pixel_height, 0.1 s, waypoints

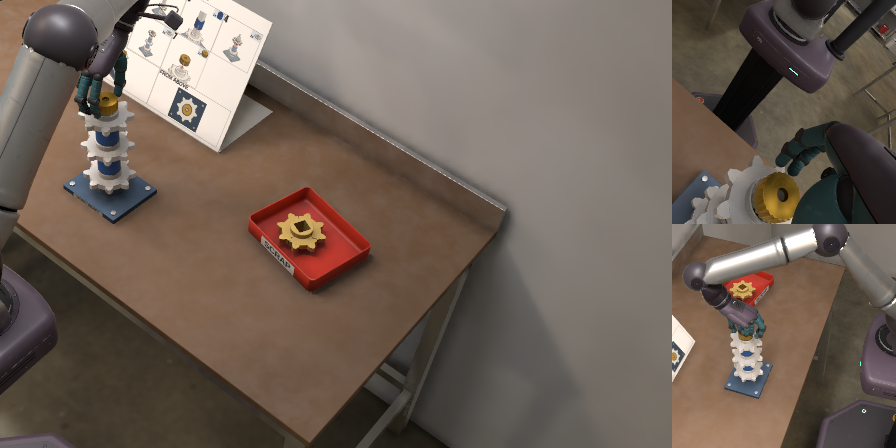R -264 1082 1258, -1 100 0, -48 -1 -88, 55, tips 15 12 124, 24 82 125, 6 81 125, -10 40 66, -21 40 59. Camera 1320, 11 73 68, 99 -15 0

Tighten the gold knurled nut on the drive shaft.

R105099239500498499489t500505500i500495500m500495500r500500499l499500499
